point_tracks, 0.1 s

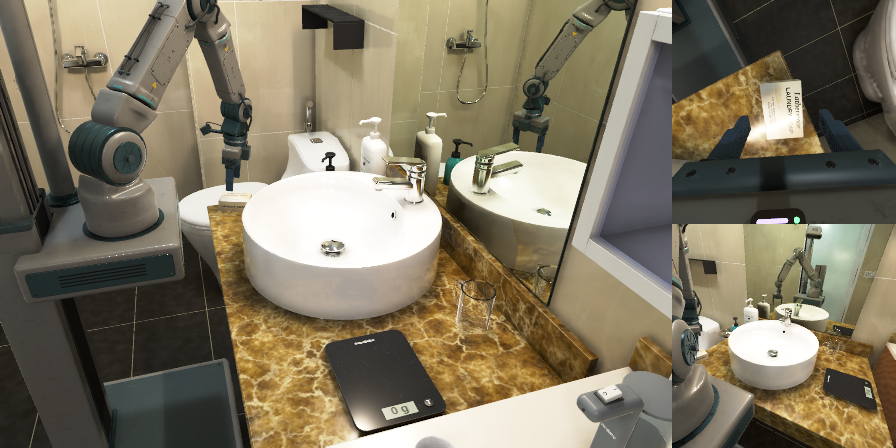R -308 -131 1498, -15 85 51, 5 -51 86, 82. Camera 730, 1 -87 -50
0: (233.8, 141.8, 1.437)
1: (228.1, 186.7, 1.454)
2: (235.7, 172.0, 1.541)

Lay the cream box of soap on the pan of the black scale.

0: (235.4, 153.7, 1.454)
1: (229.8, 198.0, 1.471)
2: (237.2, 182.8, 1.559)
